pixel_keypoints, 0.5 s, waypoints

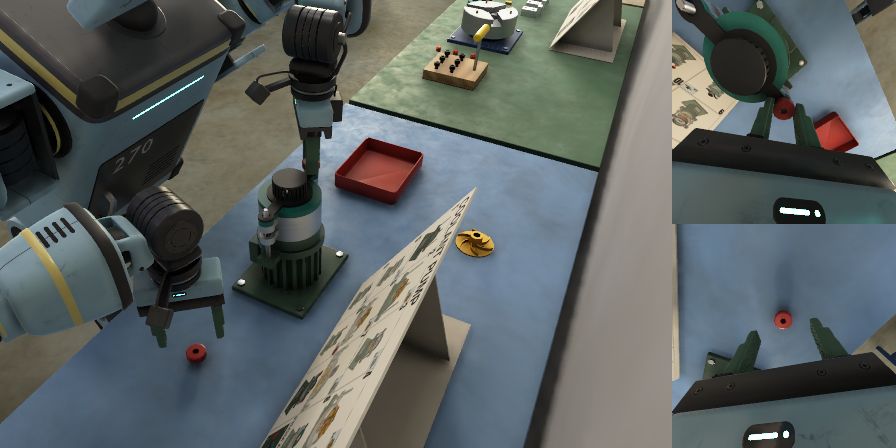R -210 157 808, -2 76 65, -97 13 -18, 70. L -41 -103 907, -5 76 65, -16 -64 75, 28. Base. Camera 707, 3 -76 -65

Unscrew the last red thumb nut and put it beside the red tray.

R342573500387653500324668500 L476303499471400487479408513 B500500500
